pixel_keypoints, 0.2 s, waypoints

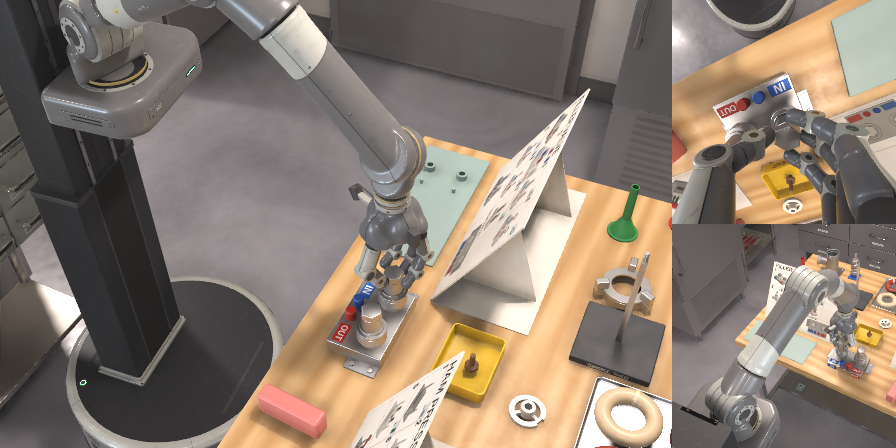R 99 88 1452, 4 70 71, 80 -45 40, 32, tips 0 -24 175, 30 11 174, 0 31 179, -30 11 174. Camera 1206, -4 -71 -70

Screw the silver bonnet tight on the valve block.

R555499502545572508565567496t500518493i500502500m500477494r500501501
